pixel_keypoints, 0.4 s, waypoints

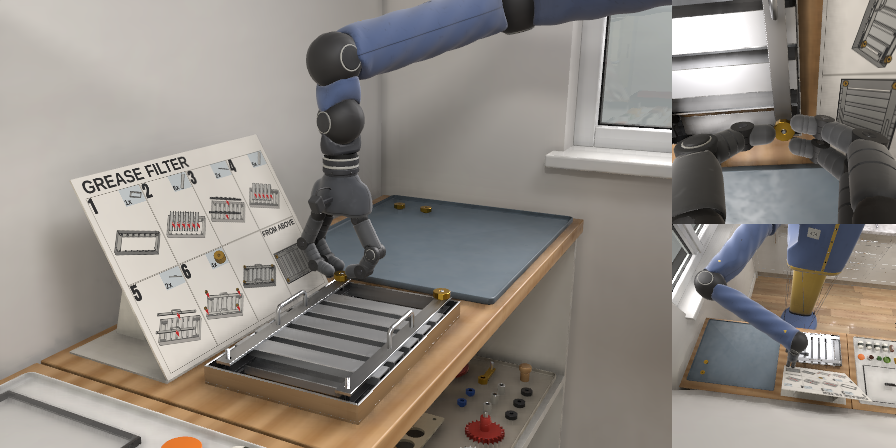R 10 86 1292, 1 96 28, -81 -16 56, 16, tips 0 -22 158, 15 17 160, -15 17 160. Base. Camera 488, -1 -96 -28

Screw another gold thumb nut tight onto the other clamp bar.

R503473501516574509491575492t500496500i500504500m500504500 B500500500
